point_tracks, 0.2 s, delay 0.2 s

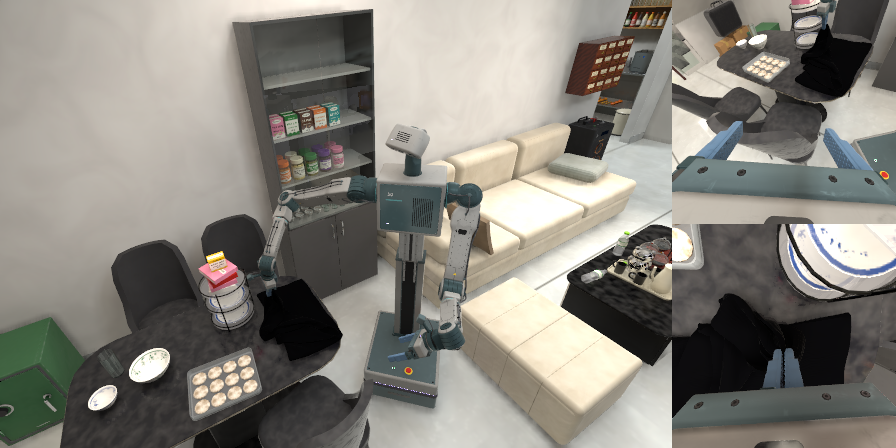R -348 357 1754, -8 80 59, -47 -56 69, 3. L 221 449 1224, -75 39 54, 47 -25 84, 110. Camera 2162, -8 -83 -55
0: (266.8, 275.7, 1.684)
1: (268.3, 293.8, 1.747)
2: (266.9, 290.8, 1.762)
10: (426.2, 340.8, 1.160)
11: (402.0, 338.0, 1.279)
12: (390.4, 358.4, 1.170)

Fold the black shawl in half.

0: (267.6, 273.1, 1.608)
1: (269.1, 292.2, 1.671)
2: (267.7, 289.4, 1.685)
10: (426.3, 340.9, 1.160)
11: (402.0, 338.0, 1.279)
12: (390.5, 358.4, 1.169)
